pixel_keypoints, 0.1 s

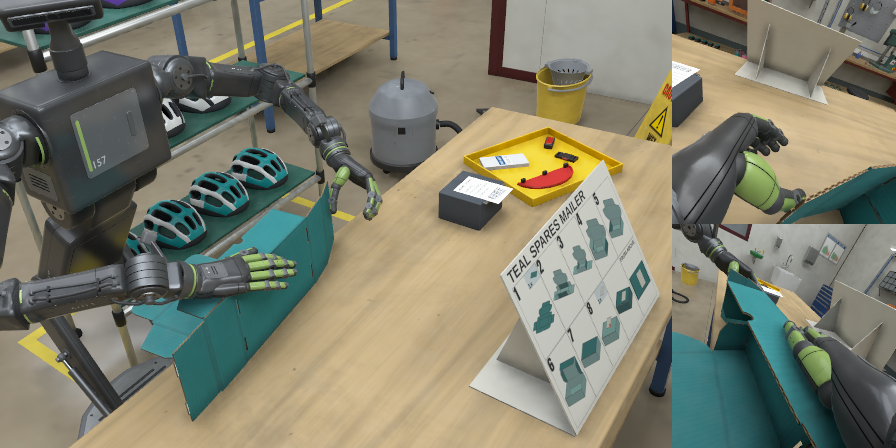R -172 131 1288, 26 55 79, 86 -51 7, 26, tips 55 104 74, 28 137 103, 4 153 102, -18 147 95, -40 123 85. L 32 -31 1509, -19 92 -33, -96 -10 28, 60, tips 15 -9 125, 21 -84 126, 3 -84 126, -12 -85 122, -27 -87 109. Base. Camera 1768, -7 -83 -55

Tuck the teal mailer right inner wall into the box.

R383556501396616501420596501t498500501i499501500m500501500r500500500l500499500 L504410513478479504516481507t500500499i500500500m500500500r500500500l500500500 B500500500
